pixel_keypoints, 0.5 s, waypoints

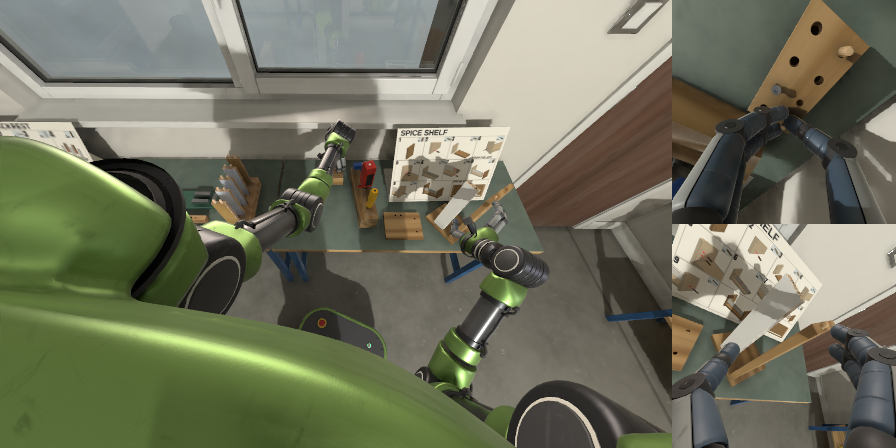R 416 -25 669, 37 -62 69, 67 -35 -66, 100, tips 0 -59 146, 12 58 146, -12 57 146. L 11 -250 1002, 10 50 86, -49 -73 49, 0, tips 0 9 145, 12 -4 145, -12 -8 147. Base. Camera 831, 0 -47 -88

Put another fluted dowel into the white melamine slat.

R640526500616497504662473495t500500500i500500500m500500500 L499377480t500498499i500498501m500505498 B500500500
